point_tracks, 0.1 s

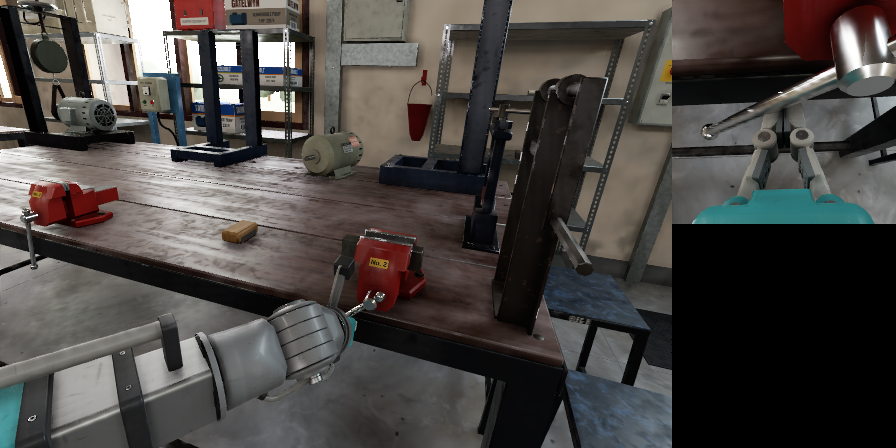R 20 165 581, 31 18 93, 93 14 -33, 0. Camera 1156, 3 -93 -35
0: (322.6, 331.3, 0.469)
1: (341.7, 322.3, 0.584)
2: (353.2, 325.2, 0.578)

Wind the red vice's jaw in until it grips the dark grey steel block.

0: (323.3, 330.8, 0.469)
1: (341.9, 323.0, 0.585)
2: (354.0, 325.9, 0.578)
